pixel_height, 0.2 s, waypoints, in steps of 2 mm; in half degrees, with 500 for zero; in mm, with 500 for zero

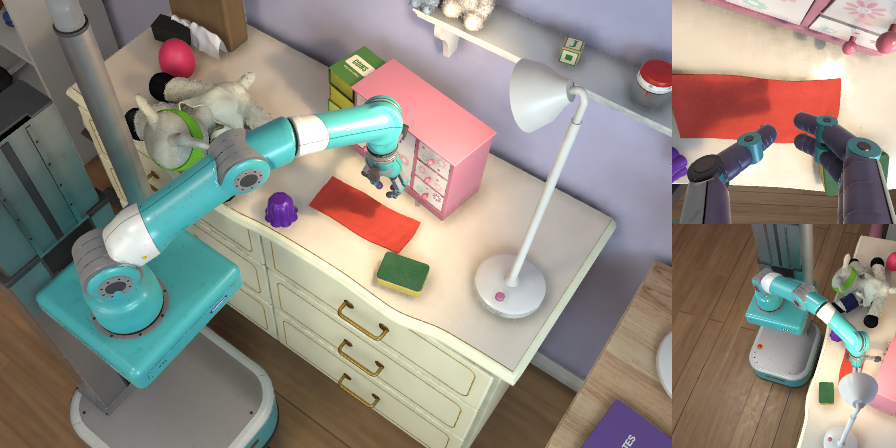R 93 1155 866, 9 99 9, 88 -3 -48, 12, tips 0 -13 120, 10 14 121, -10 14 121. Camera 2062, -1 83 56, 100 1 0

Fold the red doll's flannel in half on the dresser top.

R367171462492499508511t500493502i500505502m500505502
